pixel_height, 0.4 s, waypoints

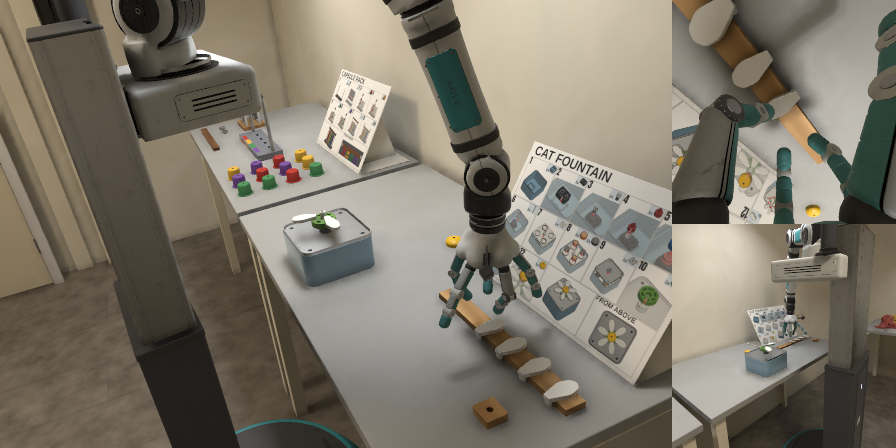R 194 605 823, -1 100 1, -36 -1 93, 50, tips 0 -30 146, 112 -36 130, 21 30 147, -19 26 146, -86 -28 147. Base. Camera 686, -6 45 89, 99 14 0

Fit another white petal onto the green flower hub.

R492311052499500499501t500500500i500500500m500500500r500500500l500500500 B500501500
